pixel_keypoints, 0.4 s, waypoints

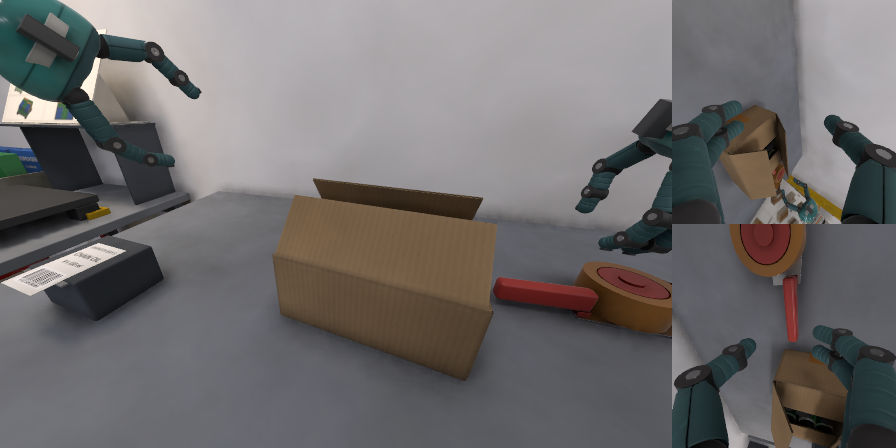R 338 -4 293, -5 75 66, -25 63 -74, 59, tips 0 -39 146, 12 38 147, -12 38 147. L -221 -138 318, 45 24 86, 33 -94 9, 86, tips 0 52 146, 12 -51 147, -12 -51 146. Base. Head 0 26. Camera 1072, 0 -90 -44

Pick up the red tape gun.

R837425733744527614788574600t500500500i500500500m500500500 L202228498353294500321403498t500500500i500500499m500500500 E502499
